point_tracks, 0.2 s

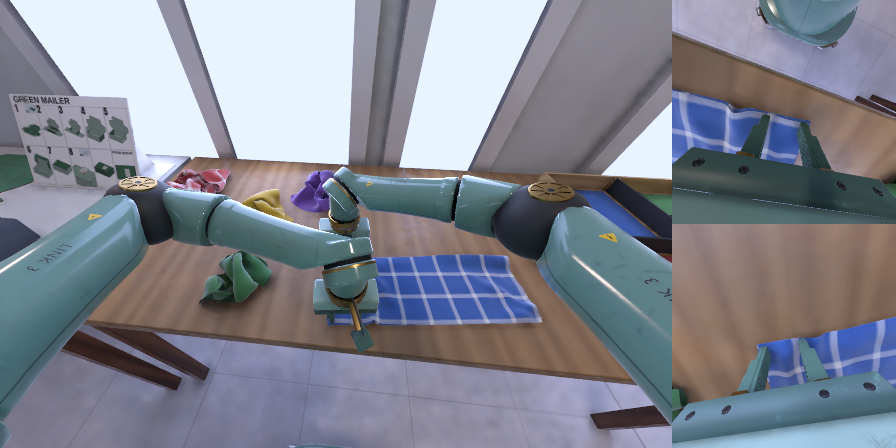R 18 88 586, 0 73 68, 100 -1 2, 40. L 17 195 478, 0 67 74, -100 2 -2, 40. Base. Head 5 45. Camera 493, 0 -71 -71
0: (343.4, 223.1, 0.504)
1: (330.5, 257.3, 0.585)
2: (353.7, 256.9, 0.586)
10: (344.7, 289.4, 0.390)
11: (328.8, 315.7, 0.478)
12: (357.0, 315.1, 0.479)
base: (0.000, 0.000, 0.000)
head: (0.086, 0.787)

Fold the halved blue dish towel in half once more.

0: (342.9, 220.2, 0.497)
1: (330.0, 255.2, 0.578)
2: (353.5, 254.8, 0.579)
10: (344.9, 287.0, 0.383)
11: (328.7, 314.1, 0.471)
12: (357.3, 313.4, 0.472)
head: (0.087, 0.788)
